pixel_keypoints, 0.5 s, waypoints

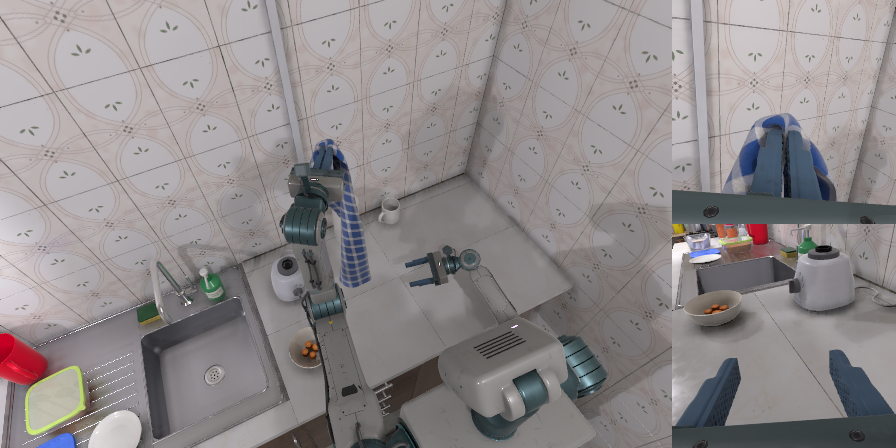R 269 181 1399, -94 26 21, -8 -77 63, 70. L -22 -157 868, 18 -78 60, 98 9 -17, 3. Camera 2236, -8 -63 -77

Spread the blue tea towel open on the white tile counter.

R609559500580587499574559494 L475445503496389500489387500
